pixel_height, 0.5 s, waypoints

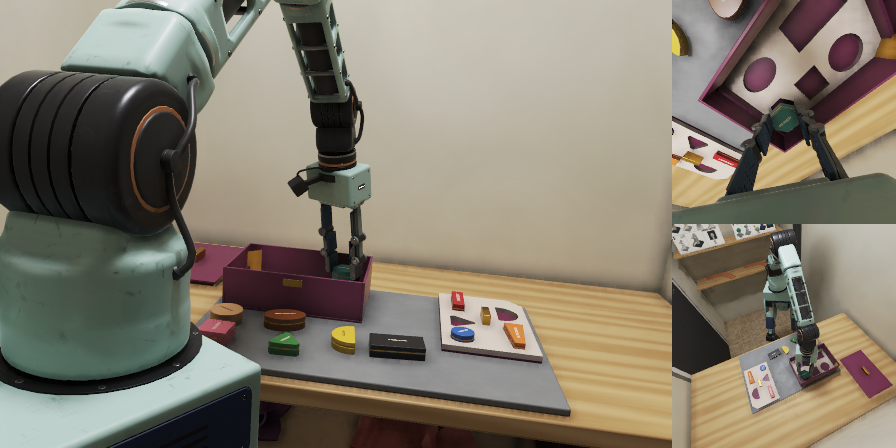R 36 318 1019, 13 98 16, -78 0 63, 42. Camera 397, 2 24 97, 100 -7 0

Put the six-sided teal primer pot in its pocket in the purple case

R342268067500500500489
